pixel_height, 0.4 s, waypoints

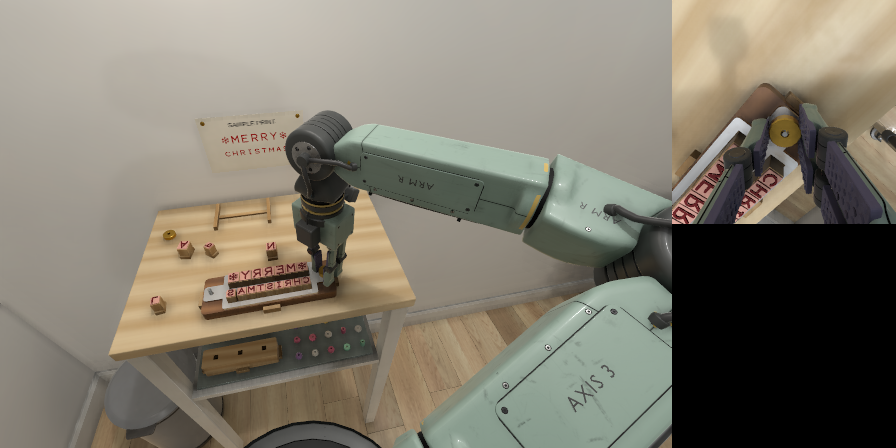R -20 433 348, 0 100 0, 80 1 -60, 24. Base. Camera 476, 0 68 73, 100 0 0

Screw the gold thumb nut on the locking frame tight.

R325267043500542499497 B500500500
